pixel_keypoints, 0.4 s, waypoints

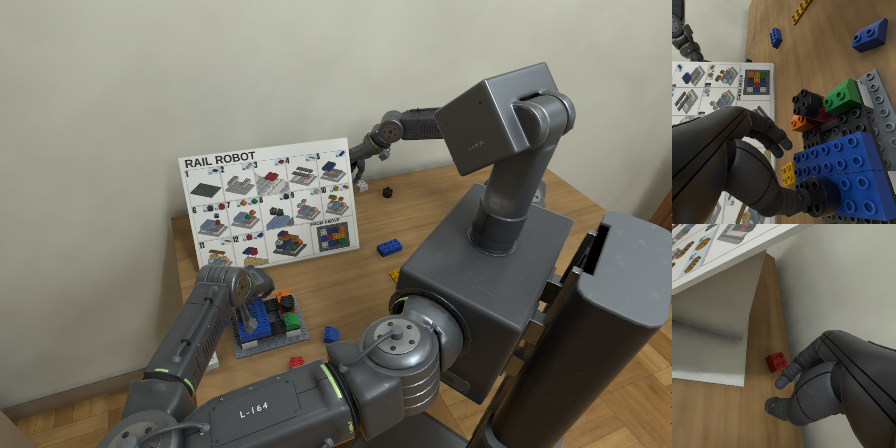R 45 -132 1221, -4 77 64, -98 -16 12, 4, tips 13 27 105, 13 51 105, 6 36 62, -8 34 55, -18 33 50. L -177 162 888, -32 55 77, -64 47 -60, 42, tips 13 -12 104, 20 -66 105, 6 -67 106, -9 -34 55, -18 -32 50. Base. Camera 789, 4 -76 -64

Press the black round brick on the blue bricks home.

R517378500517433501512431500t500500500i499500500m499500500r500500500l500500500 L428581513409629514427607510t500500500i500500500m500500500r500500499l501500501 B500500500
